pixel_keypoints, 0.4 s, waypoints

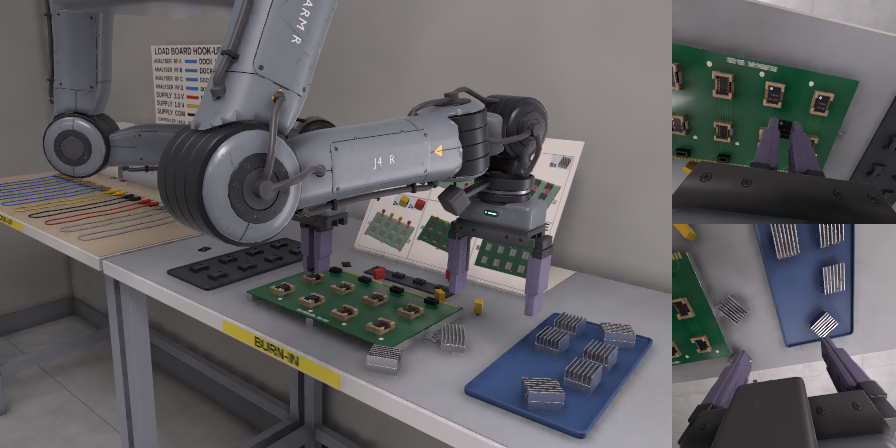R 200 86 753, -1 96 26, 74 19 -65, 94. L -33 66 1007, -2 96 27, -74 -19 65, 16. Base. Camera 403, 1 -96 -26

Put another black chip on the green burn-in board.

R664462500 L504472432495577433510585435
